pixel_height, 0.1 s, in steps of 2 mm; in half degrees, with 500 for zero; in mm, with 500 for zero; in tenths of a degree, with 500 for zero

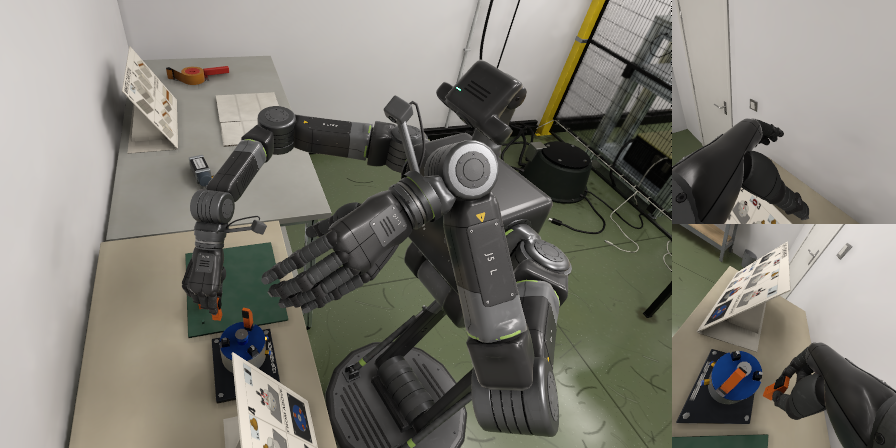R -208 819 609, 0 100 -2, -9 -2 -100, 4, tips 15 33 124, 16 59 126, 7 45 63, -10 43 56, -22 42 51. L -20 398 378, -76 64 15, 35 20 92, 96, tips 15 12 123, 21 -106 124, 4 -106 125, -13 -107 122, -28 -104 102. Base. Camera 1818, 5 67 74, 100 -7 0

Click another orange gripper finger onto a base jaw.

R220319496499470499496t501511497i501489496m500499501r500500500l500500500 L295254710500500500500
